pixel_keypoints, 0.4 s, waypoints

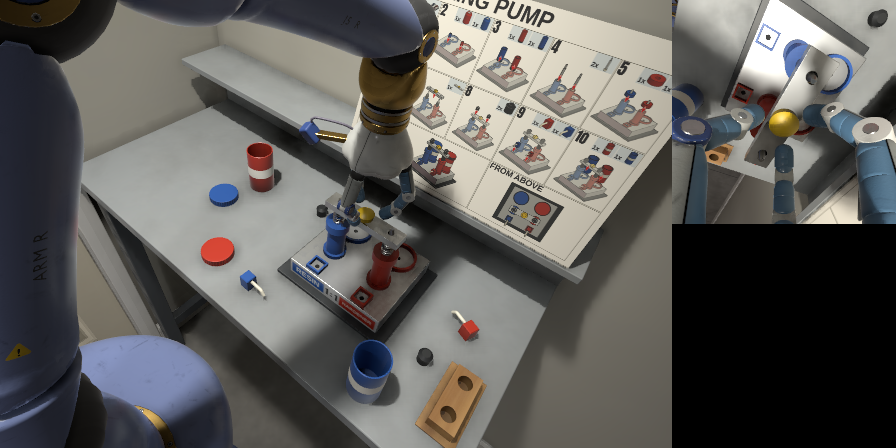R 46 -25 579, -8 66 74, 64 -54 55, 38, tips 0 -27 147, 23 13 147, -23 13 147. Base. Camera 589, 8 -68 -73

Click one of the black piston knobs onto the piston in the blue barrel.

R543345463520466472542438468t500500500i500500500m500500500
